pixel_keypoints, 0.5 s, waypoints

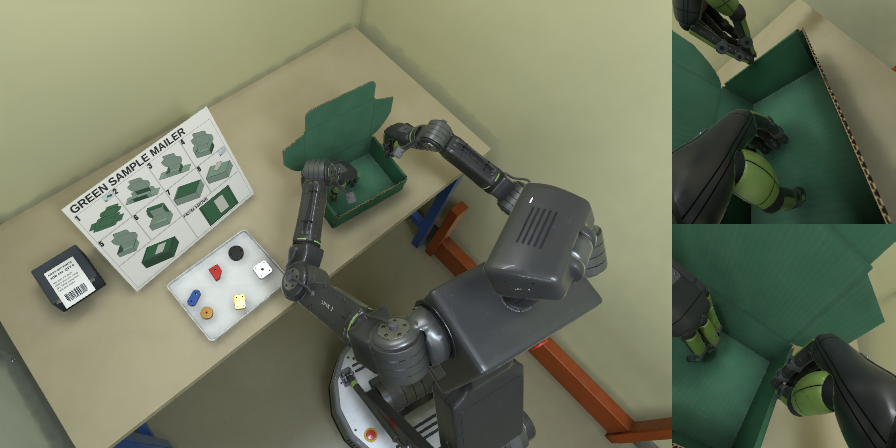R 158 -205 1438, -12 46 88, -55 -77 33, 0, tips 15 46 122, 22 51 126, 4 48 124, -12 51 122, -28 53 109. L 20 -99 1457, -9 44 89, -68 63 -38, 58, tips 15 -10 125, 21 -83 125, 4 -83 125, -12 -84 121, -28 -86 109. Base. Camera 1280, 8 -44 -89

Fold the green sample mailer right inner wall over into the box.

R562367514557410512551399514t504523488i497484493m501495497r500501500l500500500 L510416499496463498515436501t500500500i500500500m500500500r500500500l500500500 B500500500
